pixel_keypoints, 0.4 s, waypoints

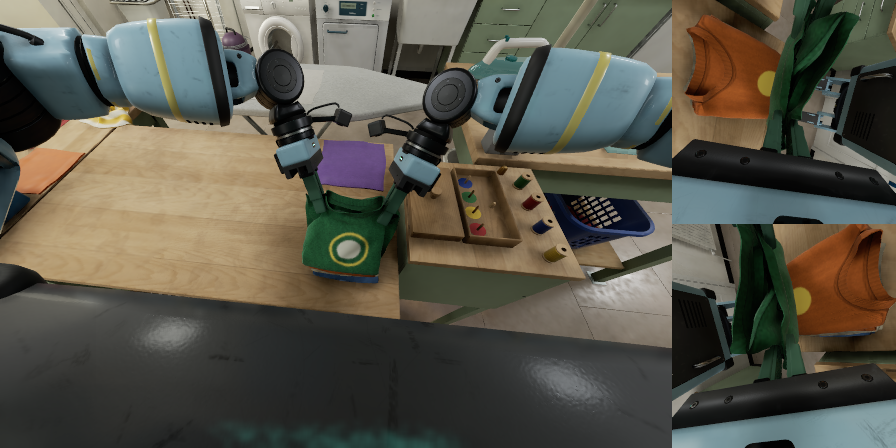R 92 -15 428, -38 81 44, 8 -45 89, 8. L -30 -37 430, 29 86 41, -9 45 -89, 8. Base. Head 6 57. Camera 1327, 0 -54 -84

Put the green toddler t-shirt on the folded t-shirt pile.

R573397636545481600544477587 L469378646487466610488462596 B500500500
